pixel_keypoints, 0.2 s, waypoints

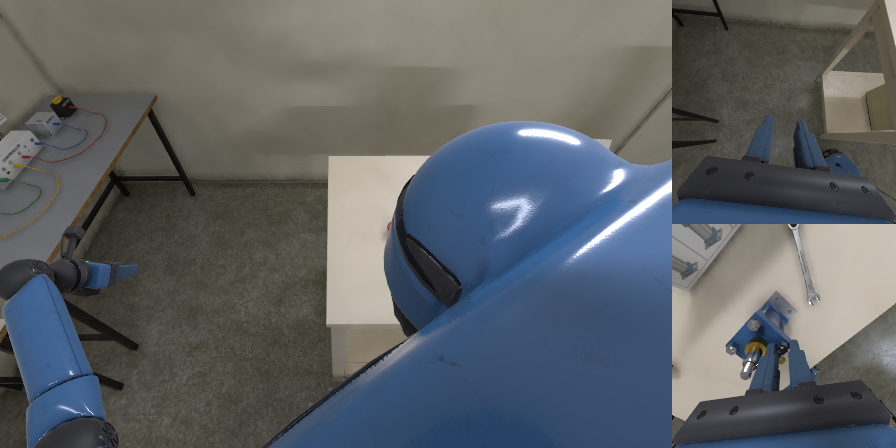R 551 47 863, 1 62 79, 82 45 -36, 18. L -521 112 762, 9 6 99, 99 12 -10, 30. Base. Head -48 52. Camera 876, 0 -62 -79

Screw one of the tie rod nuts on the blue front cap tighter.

R720486494686522495704532495 L244574499 B500500500 E500500
